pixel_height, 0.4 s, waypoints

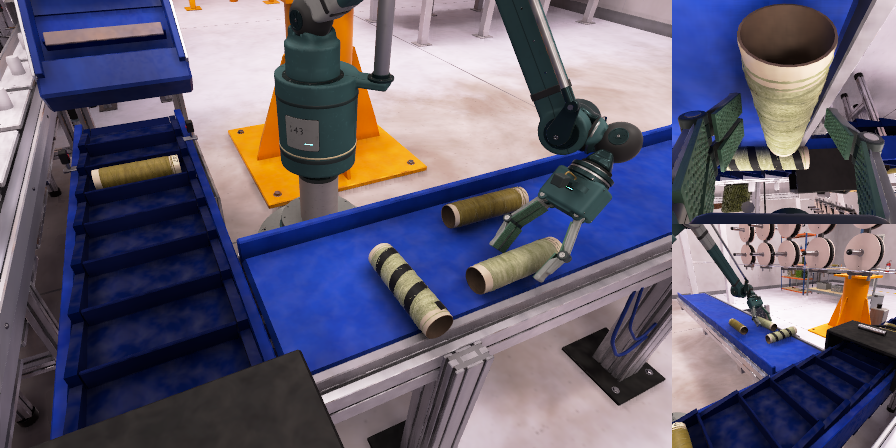R 415 638 684, -56 76 -33, 44 -7 -90, 107. Camera 684, 1 62 78, 100 -1 0

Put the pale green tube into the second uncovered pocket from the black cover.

R520256046500500500444
